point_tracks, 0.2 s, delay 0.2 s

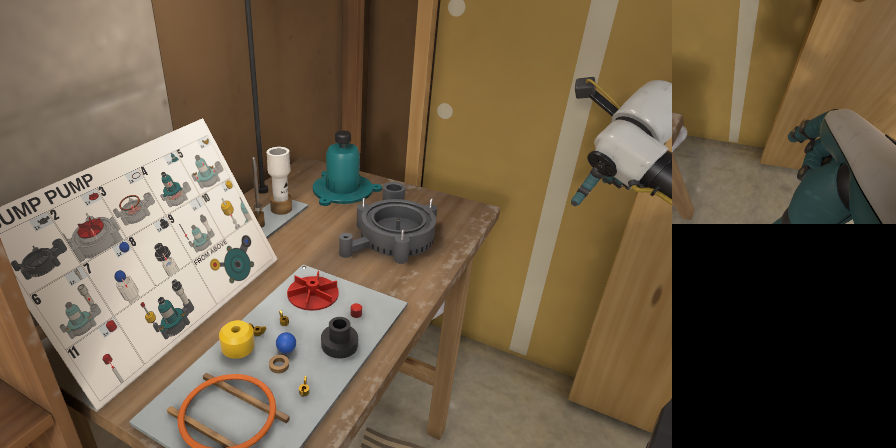R 441 -62 911, -24 67 70, 73 -36 58, 72, tips 15 -12 123, 15 105 124, 6 44 75, -10 40 68, -21 39 63. Base. Camera 1410, 0 -85 -52
0: (637.2, 131.6, 0.826)
1: (580.4, 195.8, 0.884)
2: (604.2, 178.7, 0.938)
3: (0.015, -0.012, 0.123)
4: (0.015, 0.105, 0.124)
5: (0.006, 0.044, 0.075)
6: (-0.010, 0.040, 0.068)
7: (-0.021, 0.039, 0.063)
base: (0.000, 0.000, 0.000)

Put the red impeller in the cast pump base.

0: (637.1, 131.5, 0.826)
1: (580.3, 195.8, 0.884)
2: (604.2, 178.6, 0.938)
4: (0.015, 0.106, 0.124)
5: (0.006, 0.043, 0.074)
6: (-0.010, 0.040, 0.067)
7: (-0.021, 0.039, 0.060)
base: (-0.001, -0.003, 0.017)
